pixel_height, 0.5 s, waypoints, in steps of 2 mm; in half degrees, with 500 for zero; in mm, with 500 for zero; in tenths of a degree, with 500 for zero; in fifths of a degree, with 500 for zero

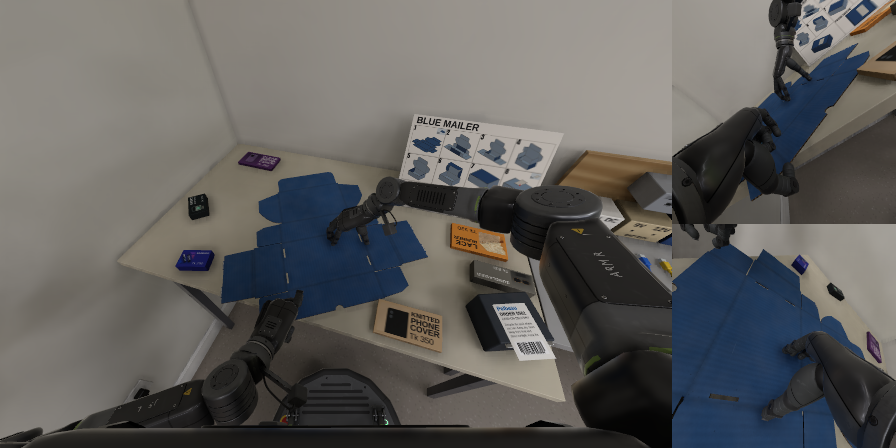R 41 594 431, 0 100 0, -100 0 3, 91, tips 15 -8 124, 21 97 127, 5 101 125, -13 102 121, -28 101 104. L -98 590 202, 13 90 41, -27 43 -86, 28, tips 16 -17 107, 16 -77 108, 6 -44 74, -10 -40 66, -21 -39 60. Base. Head 0 49. Camera 1410, 0 76 65, 100 0 0

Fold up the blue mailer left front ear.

R348244400500500499502t500500500i500507498m500500501r500500500l500500500 L297316398501501499500t500500500i500500500m500500500r500500500l500500500 E500500
